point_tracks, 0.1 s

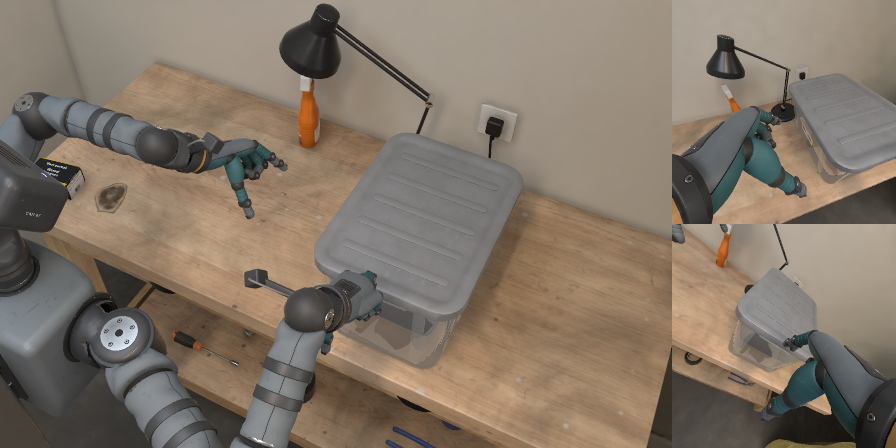R 15 147 1134, 4 59 81, 52 -70 49, 96, tips 15 -12 123, 24 105 124, 6 107 125, -10 40 66, -21 39 60. L -123 -63 1271, 51 69 51, -45 72 -53, 72, tips 15 12 123, 15 -106 124, 6 -43 75, -10 -40 66, -21 -39 60. Camera 2134, 0 -66 -75
0: (341.6, 276.3, 1.037)
1: (325.0, 345.7, 1.105)
2: (362.6, 289.1, 1.162)
3: (0.015, -0.012, 0.123)
4: (0.024, 0.105, 0.124)
5: (0.006, 0.107, 0.125)
6: (-0.010, 0.040, 0.066)
7: (-0.021, 0.039, 0.060)
10: (225.1, 136.0, 1.210)
11: (251.8, 205.7, 1.247)
12: (277.9, 169.5, 1.296)
13: (0.015, 0.012, 0.123)
14: (0.015, -0.106, 0.124)
15: (0.006, -0.043, 0.075)
16: (-0.010, -0.040, 0.066)
17: (-0.021, -0.039, 0.060)

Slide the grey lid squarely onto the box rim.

done
